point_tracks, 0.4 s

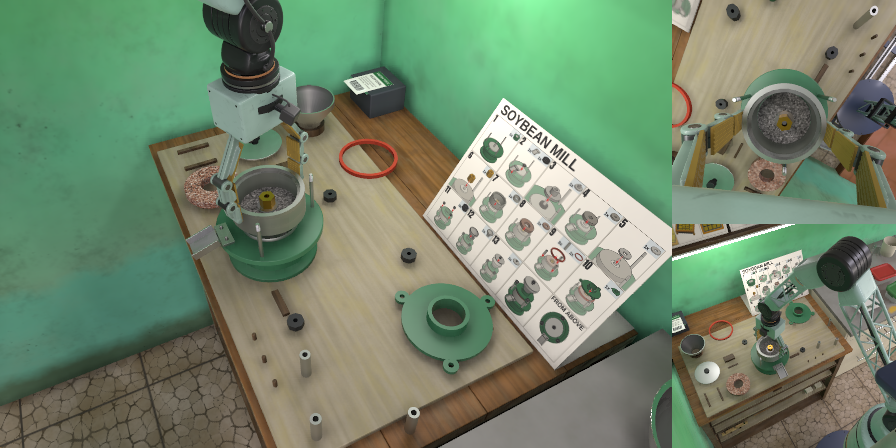R -131 -59 989, 0 70 72, -67 53 -52, 143. Base. Camera 835, 0 -70 -72
0: (258.5, 139.8, 0.903)
1: (296.0, 170.6, 1.032)
2: (231.8, 214.5, 0.947)
base: (0.000, 0.000, 0.000)

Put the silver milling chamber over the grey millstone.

0: (258.7, 143.6, 0.909)
1: (293.5, 175.4, 1.034)
2: (235.1, 215.6, 0.956)
